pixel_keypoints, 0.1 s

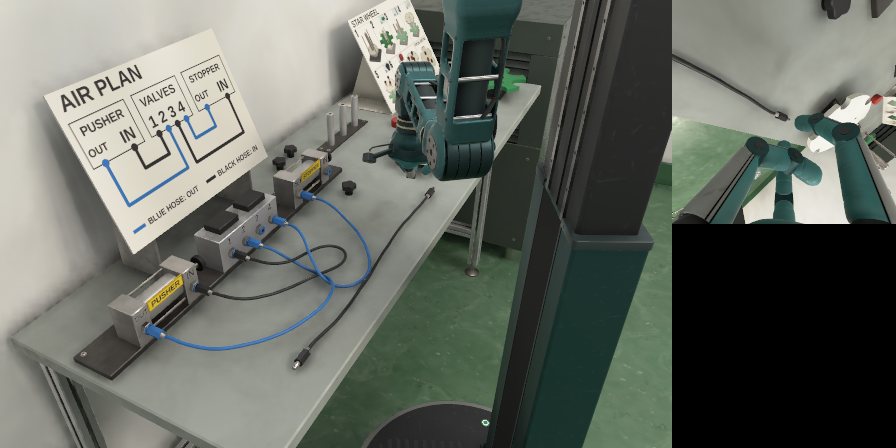R 173 -112 1274, 17 43 89, 23 -89 38, 34, tips 0 29 107, 20 12 152, -20 12 153. Base. Camera 1534, -3 -83 -56

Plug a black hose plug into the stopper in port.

R581379530584440526592406525t500500499i500500500m500500500 B500500500
